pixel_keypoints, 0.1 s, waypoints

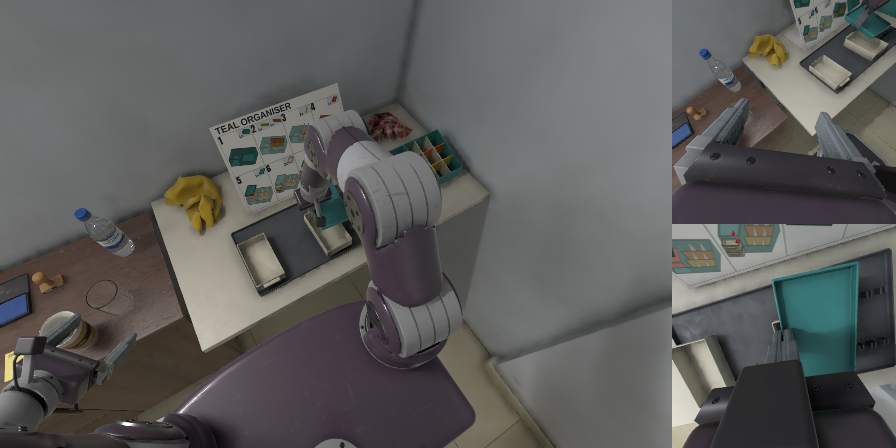R -75 -55 984, -12 25 96, 91 -37 20, 2. L -433 201 600, 4 -35 94, 93 37 10, 94. Base. Head -30 59. Camera 923, 0 -51 -86

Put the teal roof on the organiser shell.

R507425519502446520506444517 L210739500297676500236645500 B500501500 E505500
